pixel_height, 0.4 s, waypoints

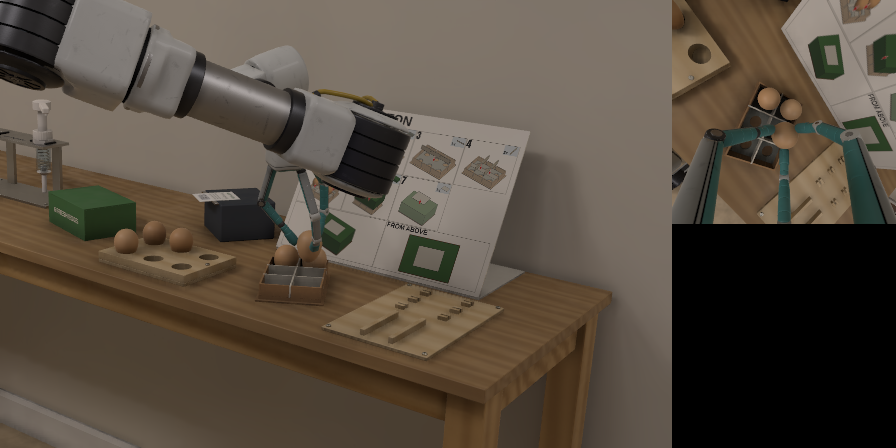R -24 466 1563, 18 95 27, 98 -15 -16, 34, tips 0 -21 199, 22 13 199, -21 13 199. Base. Camera 553, 1 27 96, 100 -5 0

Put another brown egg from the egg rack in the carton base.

R309254060500499500485t500510498i484493495m515493496
